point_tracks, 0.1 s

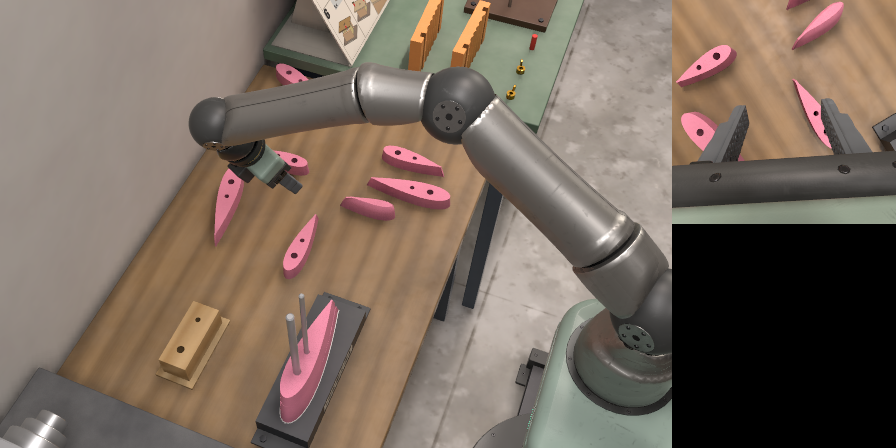R -95 -87 1360, 37 27 89, 65 61 -46, 66. Base. Camera 1985, -2 -58 -81
0: (247.2, 147.9, 1.253)
1: (265.0, 158.5, 1.379)
2: (295.7, 187.2, 1.340)
base: (0.000, 0.000, 0.000)

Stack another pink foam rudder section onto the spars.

0: (237.9, 151.6, 1.263)
1: (251.8, 158.2, 1.391)
2: (287.6, 182.4, 1.357)
